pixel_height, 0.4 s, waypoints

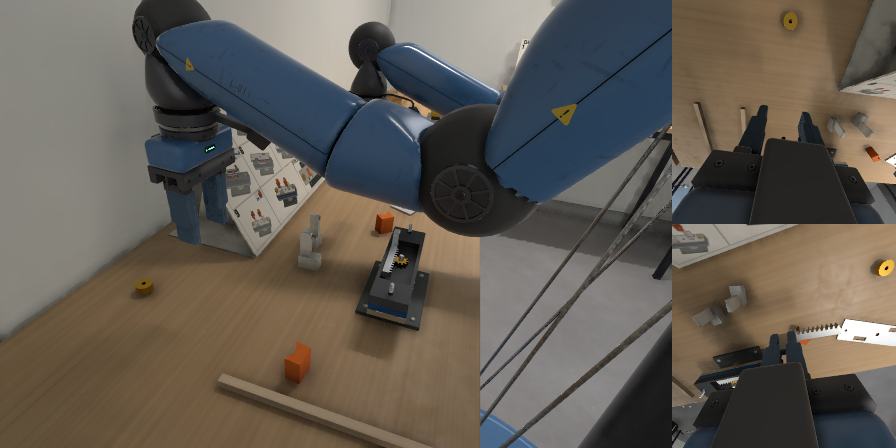R 63 295 665, 0 100 1, 39 0 92, 11. L -158 268 420, 0 100 0, 37 0 93, 45. Base. Camera 426, 3 52 85, 100 -6 0

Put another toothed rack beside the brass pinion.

R390211133499494501489 L202222157 B500500500
